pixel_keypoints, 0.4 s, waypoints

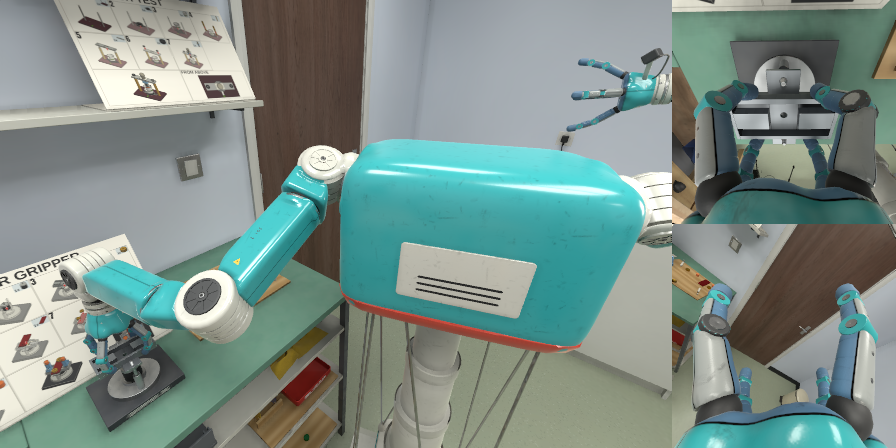R 574 -303 722, -79 -15 59, 60 -28 75, 126, tips 0 -73 123, 72 0 123, 0 72 123, -72 0 123. L -465 277 666, -1 90 44, -10 -44 89, 75, tips 0 44 123, 44 0 123, 0 -44 123, -44 0 123. Base. Camera 668, 1 -89 -45

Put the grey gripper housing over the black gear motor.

R809300500 L272629507298670496279715518t500489498i483498497m500518497r516498497 B500500500
